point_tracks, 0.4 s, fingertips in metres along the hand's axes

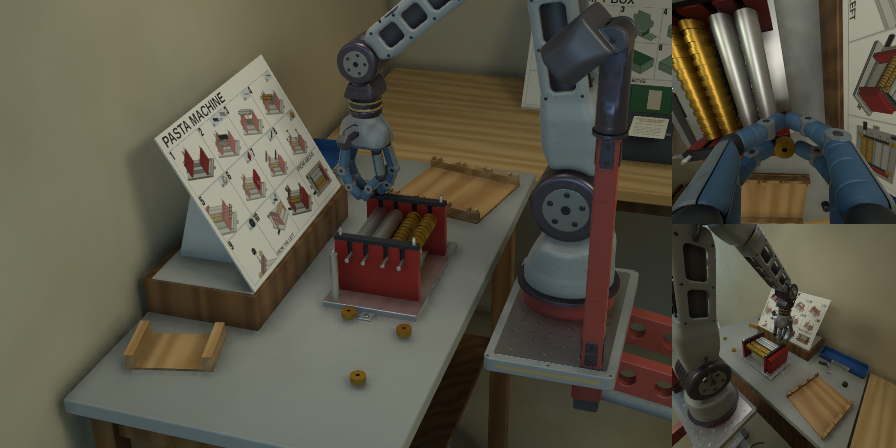R 57 -65 1928, 3 88 47, -87 -20 44, 0, tips 18 -4 146, 18 7 146, -18 19 146, -18 -18 146. Base. Camera 976, -5 -89 -46
0: (364.9, 127.0, 1.871)
1: (371.1, 188.7, 1.923)
2: (361.4, 186.7, 1.932)
3 thumb: (0.018, -0.004, 0.146)
4 index: (0.018, 0.007, 0.146)
5 middle: (-0.018, 0.019, 0.146)
6 ring: (-0.018, -0.018, 0.146)
base: (0.000, 0.000, 0.000)

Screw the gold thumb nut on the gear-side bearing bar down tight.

0: (362.8, 126.0, 1.874)
1: (368.4, 188.2, 1.924)
2: (360.4, 185.1, 1.937)
3 thumb: (0.018, 0.020, 0.131)
4 index: (0.018, -0.027, 0.122)
5 middle: (-0.018, -0.018, 0.126)
6 ring: (-0.018, 0.019, 0.125)
